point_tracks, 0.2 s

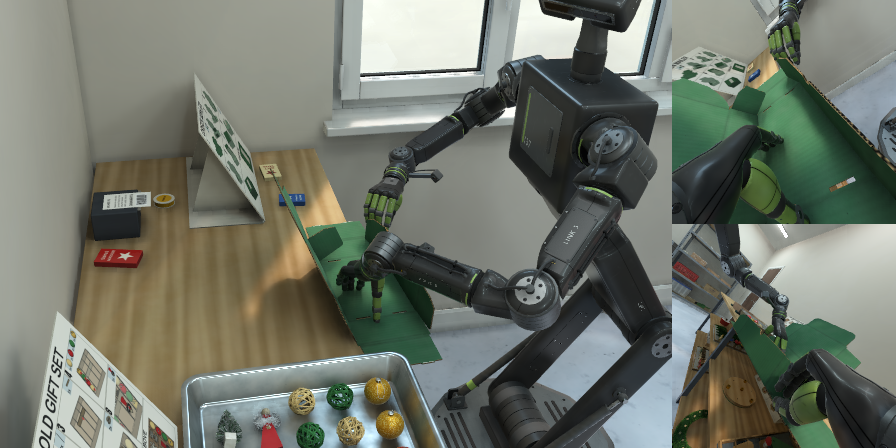R 121 11 1873, -22 97 -11, -25 -16 -96, 5, tips 15 37 124, 21 57 125, 4 56 125, -13 57 121, -28 60 109. L 66 168 1648, -4 86 52, 34 50 -80, 96, tips 15 12 123, 21 -105 124, 4 -109 123, -13 -108 121, -28 -105 101. Base. Camera 1791, 2 -86 -51
0: (393.9, 180.5, 1.885)
1: (384.7, 228.0, 1.884)
2: (382.8, 226.5, 1.861)
3: (0.015, 0.037, 0.124)
4: (0.021, 0.057, 0.125)
5: (0.004, 0.056, 0.125)
6: (-0.013, 0.057, 0.121)
7: (-0.028, 0.060, 0.109)
10: (368.7, 254.1, 1.586)
11: (375.5, 315.9, 1.602)
12: (355.7, 285.2, 1.694)
13: (0.015, 0.012, 0.123)
14: (0.021, -0.105, 0.124)
15: (0.004, -0.109, 0.123)
16: (-0.013, -0.108, 0.121)
17: (-0.028, -0.105, 0.101)
base: (0.000, 0.000, 0.000)

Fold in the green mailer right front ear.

0: (385.4, 180.5, 1.881)
1: (378.5, 228.6, 1.879)
2: (377.3, 227.2, 1.855)
3: (0.015, 0.036, 0.125)
4: (0.021, 0.057, 0.126)
5: (0.004, 0.057, 0.126)
6: (-0.013, 0.057, 0.122)
7: (-0.028, 0.059, 0.109)
10: (368.8, 259.6, 1.594)
11: (377.1, 321.3, 1.606)
12: (357.2, 291.8, 1.701)
14: (0.021, -0.106, 0.124)
15: (0.004, -0.107, 0.125)
